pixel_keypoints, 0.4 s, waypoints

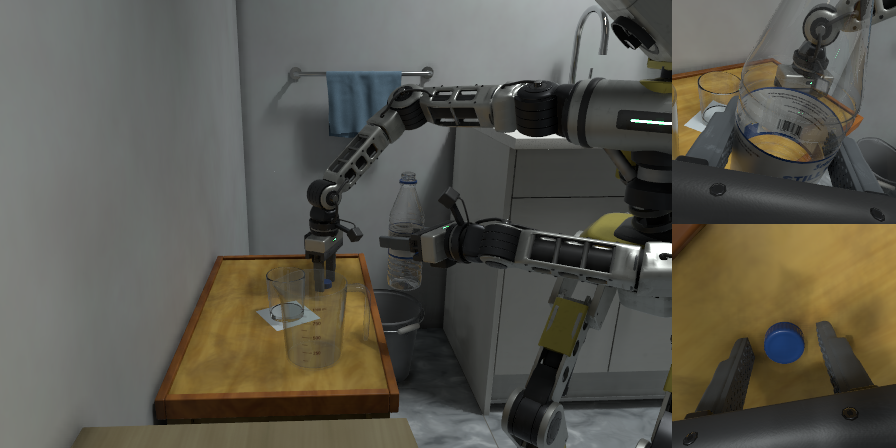R -25 133 1284, 0 95 31, -38 29 -88, 52. L 116 24 1023, -70 -5 71, 70 -23 68, 61. Camera 539, 0 -95 -31

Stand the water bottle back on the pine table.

R489487489 L616525500573510498548525502
